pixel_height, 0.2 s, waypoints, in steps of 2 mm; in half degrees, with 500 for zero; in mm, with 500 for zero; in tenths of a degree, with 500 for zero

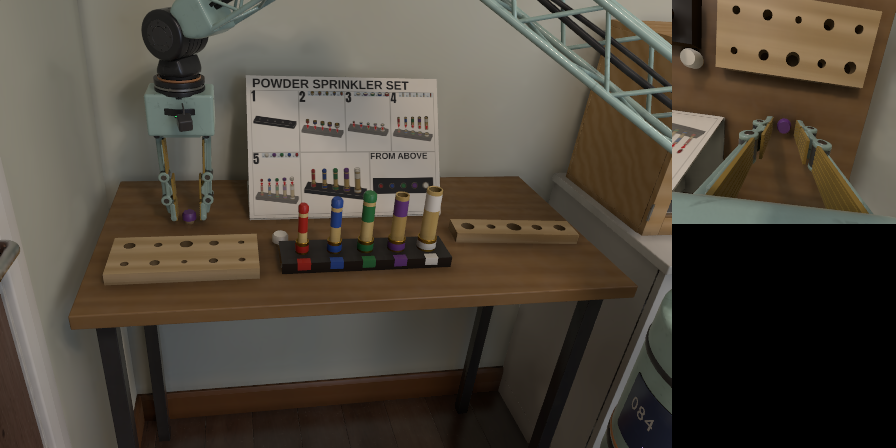R -265 531 999, 0 100 0, -99 0 -17, 43. Base. Camera 1368, 3 48 87, 100 -6 0

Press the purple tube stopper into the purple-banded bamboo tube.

R188205418500500500457 B500500500
